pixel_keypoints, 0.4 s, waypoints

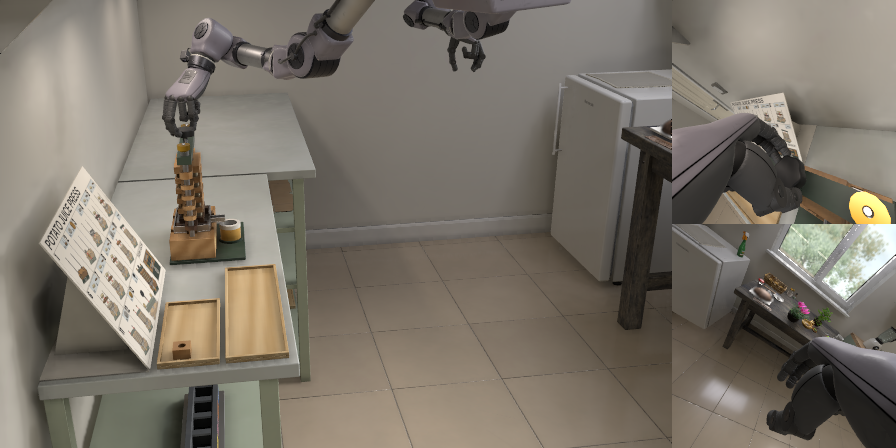R 382 -468 2281, 2 93 37, 100 -2 0, 39, tips 14 20 124, 23 74 125, 5 73 126, -11 40 66, -27 38 59. L -357 -225 1794, 2 93 38, 55 -33 77, 40, tips 15 -18 125, 23 -73 125, 5 -73 126, -11 -40 66, -27 -37 59. Base. Camera 757, -2 -93 -37

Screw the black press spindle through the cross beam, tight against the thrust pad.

R628203500616265500638264500t500500500i500500500m500500500r500500500l500500500 L343280501358355488340357512t503466491i499516496m500516494r500500495l500500497 B500500500
